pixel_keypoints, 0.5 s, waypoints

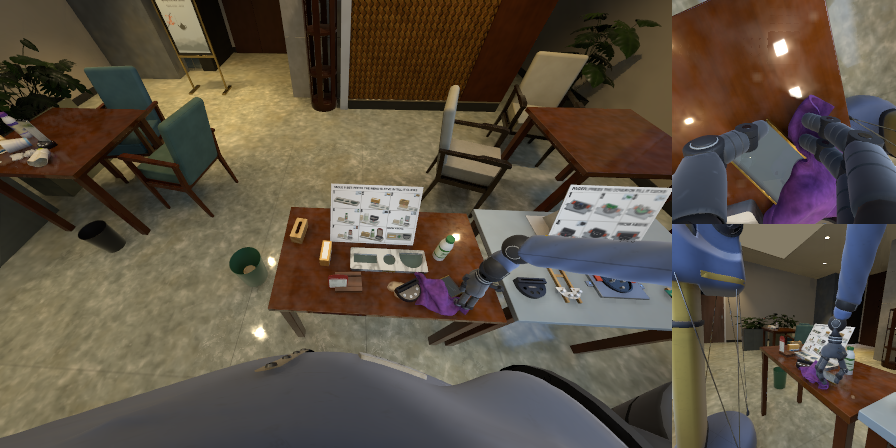R 540 304 960, 0 61 79, -44 71 -55, 42, tips 0 -32 177, 15 33 178, -15 32 178. Base. Camera 1743, -1 -60 -80

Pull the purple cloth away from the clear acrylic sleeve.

R638588503624598499623613506t500501500i500498500m500495500 B500500500
